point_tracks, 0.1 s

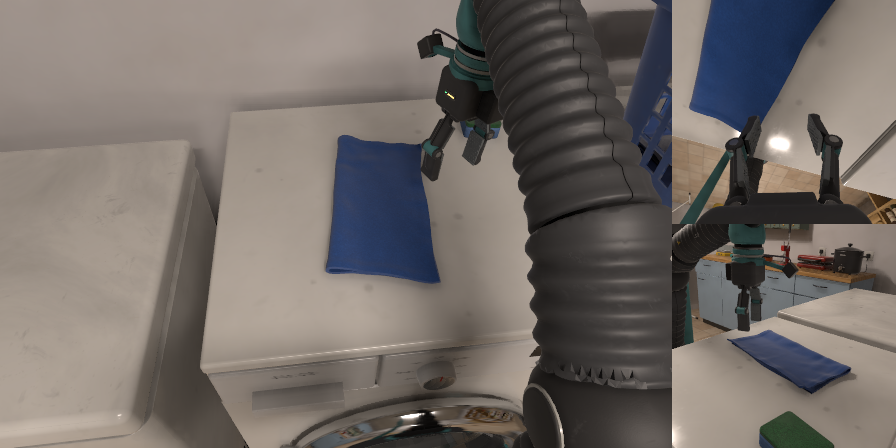R 158 -85 554, -2 67 75, 88 -34 33, 60. Camera 462, -1 -68 -74
0: (475.9, 78.3, 0.464)
1: (427.3, 169.2, 0.540)
2: (473.5, 151.9, 0.567)

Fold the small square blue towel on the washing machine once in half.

0: (473.1, 80.4, 0.464)
1: (427.4, 172.1, 0.540)
2: (473.8, 153.9, 0.566)
